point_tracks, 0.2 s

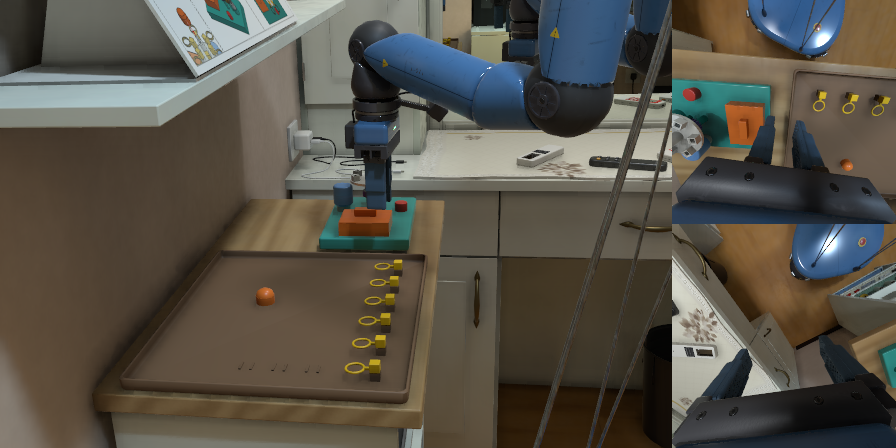R 366 -235 1533, 5 94 34, -48 32 -81, 94. L 65 -40 1202, 4 93 35, -26 35 -90, 27. Base. Camera 481, -5 -94 -34
0: (527.5, 37.6, 1.492)
1: (533.4, 95.4, 1.579)
2: (516.4, 107.1, 1.486)
10: (376.1, 118.2, 1.159)
11: (374.8, 201.3, 1.181)
12: (381.5, 191.3, 1.223)
base: (0.000, 0.000, 0.000)

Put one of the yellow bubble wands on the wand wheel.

0: (527.4, 37.7, 1.492)
1: (533.4, 95.4, 1.580)
2: (516.3, 107.1, 1.487)
10: (385.2, 142.8, 1.128)
11: (384.6, 227.9, 1.148)
12: (389.0, 216.8, 1.191)
